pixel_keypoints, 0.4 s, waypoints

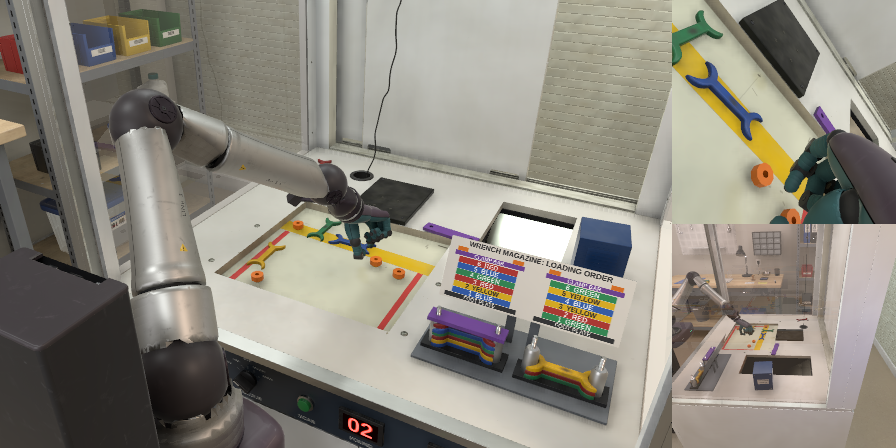R 69 62 1236, 22 89 39, 47 -45 76, 12, tips 18 28 106, 17 66 108, 6 44 74, -10 40 66, -21 39 59. Base. Camera 693, 1 -87 -49

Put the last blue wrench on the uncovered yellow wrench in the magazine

R503445602511520597519510599t500500500i500500500m500500500r500500500l500500500 B500500500
